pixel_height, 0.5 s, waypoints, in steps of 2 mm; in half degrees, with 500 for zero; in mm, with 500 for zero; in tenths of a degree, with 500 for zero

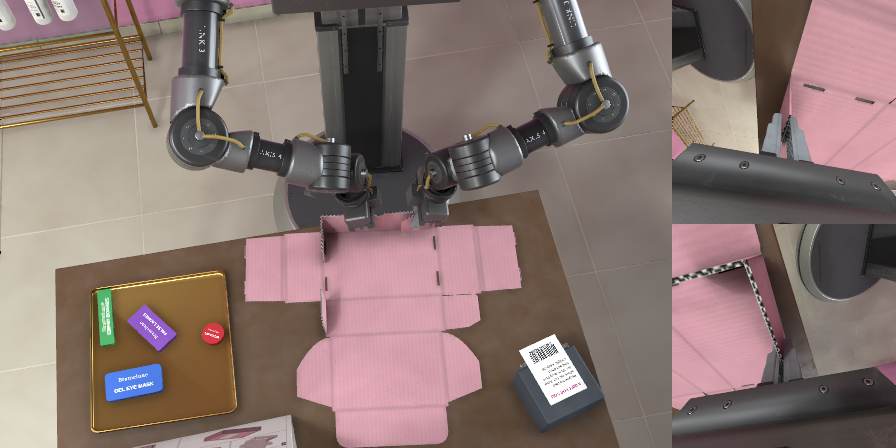R 8 1544 796, 23 97 1, -4 0 100, 3. L 105 1539 796, -26 97 -2, 6 -1 -100, 9. Base. Camera 2391, -3 89 46, 100 4 0

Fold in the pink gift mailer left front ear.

R368220423500500500497 L416221429501501500536 B500500500
